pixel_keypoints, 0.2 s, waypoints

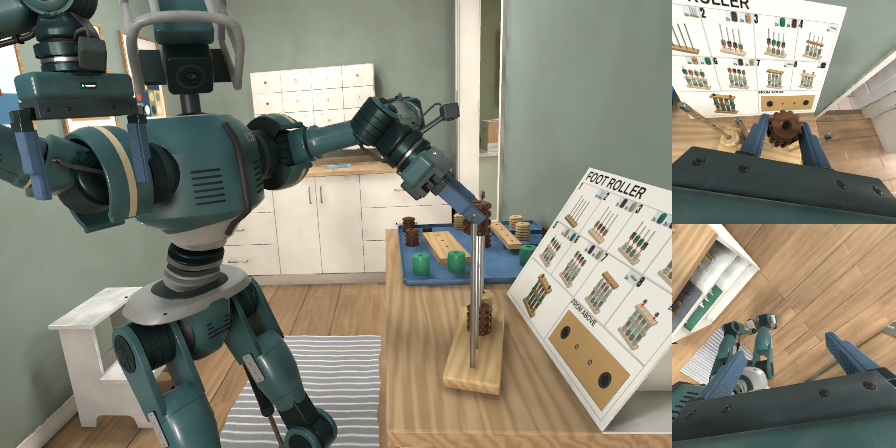R -287 -53 539, 7 97 25, -58 24 -78, 110. L 211 -17 675, 73 68 -10, -36 25 -90, 41. Base. Camera 408, -7 -97 -25

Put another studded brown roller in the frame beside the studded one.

R241277500 L579425508636511516639497502 B500500500
